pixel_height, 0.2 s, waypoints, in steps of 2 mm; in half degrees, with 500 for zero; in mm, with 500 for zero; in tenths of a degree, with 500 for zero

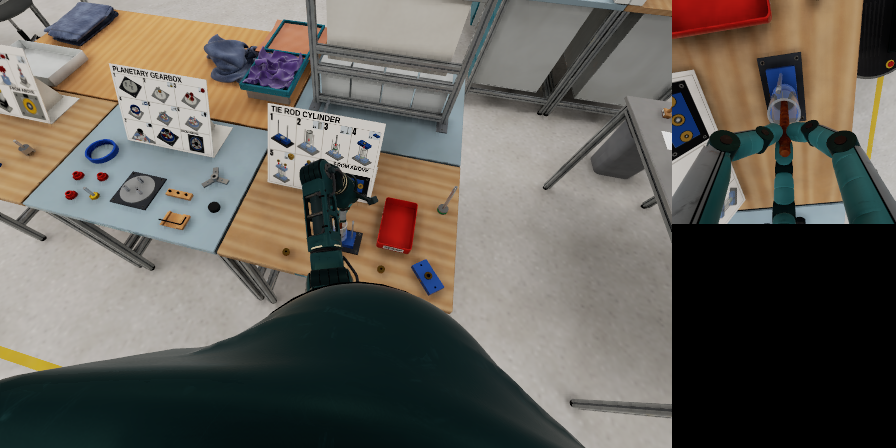R 14 740 459, 0 100 0, -79 0 -61, 6, tips 0 -11 152, 10 6 152, -9 5 152. Base. Camera 1720, 0 87 50, 100 0 0

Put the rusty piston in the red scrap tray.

R340210497500500500507t500520487i474485479m526485479 B500500500
